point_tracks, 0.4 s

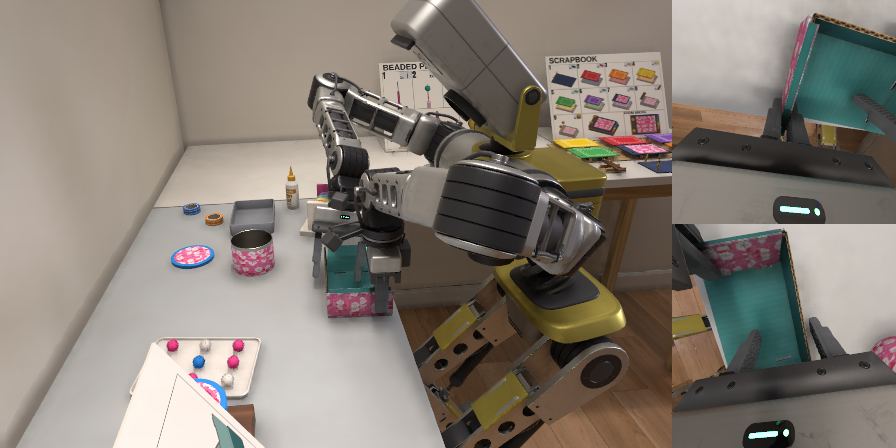R 2 92 927, -12 99 2, -99 -11 -10, 68. L 76 133 841, 2 90 44, -4 -44 90, 9. Base. Camera 1321, -3 -90 -44
0: (343.4, 208.7, 0.926)
1: (358.9, 274.6, 0.932)
2: (312.8, 269.7, 0.923)
10: (380.9, 239.2, 0.788)
11: (378.5, 296.5, 0.853)
12: (380.6, 306.3, 0.828)
base: (0.000, 0.000, 0.000)

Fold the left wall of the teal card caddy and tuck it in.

0: (325.8, 178.7, 0.899)
1: (350.9, 245.6, 0.908)
2: (293.8, 243.0, 0.901)
10: (380.3, 240.0, 0.787)
11: (378.6, 297.6, 0.852)
12: (380.5, 306.6, 0.829)
